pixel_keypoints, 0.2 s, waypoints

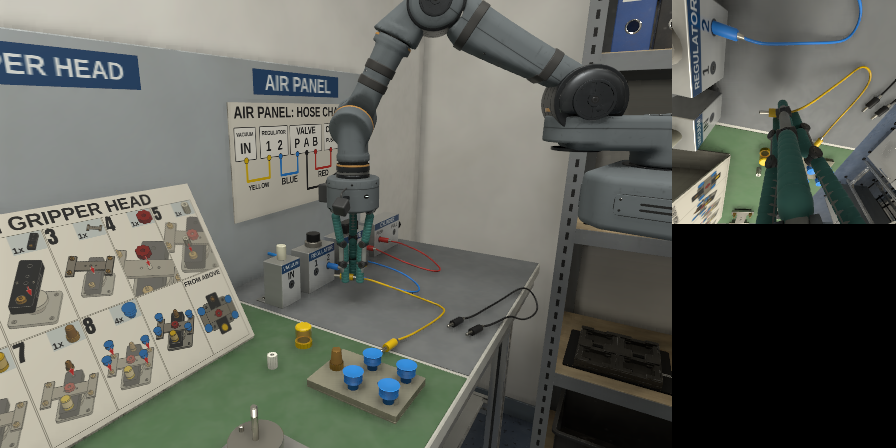R 34 102 866, 1 97 25, 89 -12 44, 17. Base. Camera 394, 0 -97 -26

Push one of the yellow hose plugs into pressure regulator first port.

R507490548503572553511572539 B500500500
